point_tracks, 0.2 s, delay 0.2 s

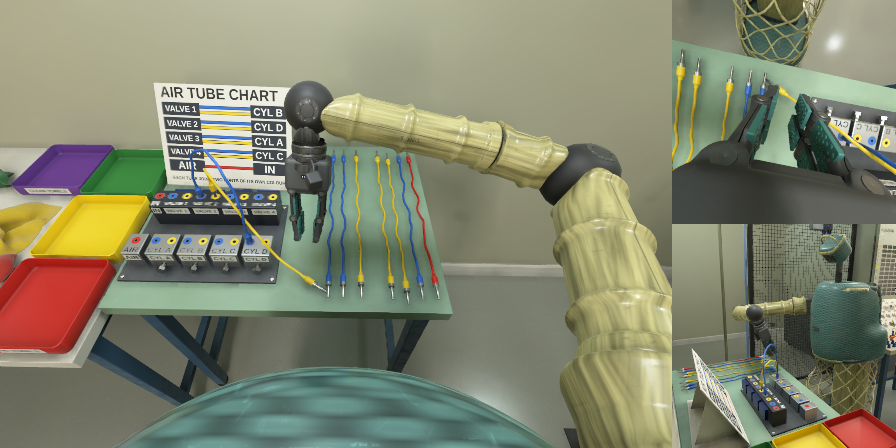R -56 9 630, -5 90 44, -99 -9 7, 25. Camera 1454, 0 -65 -76
0: (308.0, 170.2, 0.577)
1: (318.2, 228.6, 0.628)
2: (296.7, 226.6, 0.631)

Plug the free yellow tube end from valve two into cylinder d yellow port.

0: (303.4, 181.3, 0.586)
1: (321.2, 237.4, 0.632)
2: (299.5, 240.4, 0.627)
